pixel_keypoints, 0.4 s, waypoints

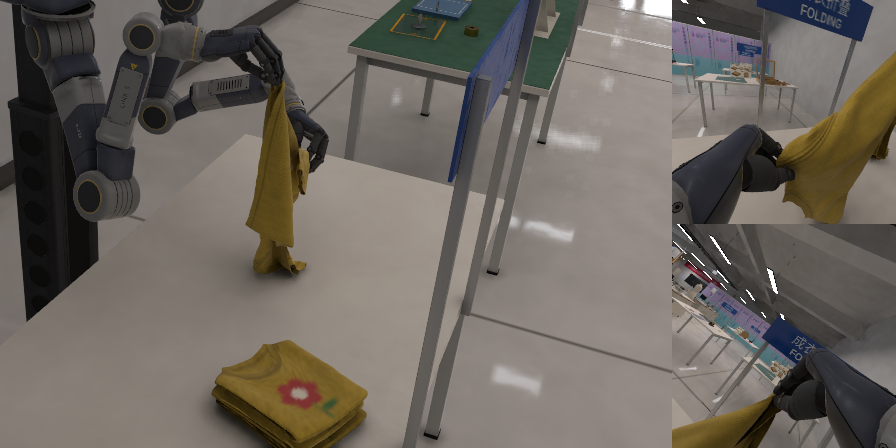R -108 -265 1581, 65 65 40, 76 -57 -30, 0, tips 13 39 125, 21 50 125, 4 49 126, -12 47 122, -28 49 109. L -75 -126 1918, -21 92 -33, -93 -8 36, 0, tips 17 -41 126, 23 -54 126, 3 -46 125, -13 -47 122, -27 -49 109. Base. Camera 1051, 11 -86 -50

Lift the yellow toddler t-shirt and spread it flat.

R389213499432292498440281498t506535483i498481491m501489494r500500500l500501500 L480313499467389505479389504t502465483i496520491m502507496r500500500l500500500 B500500500
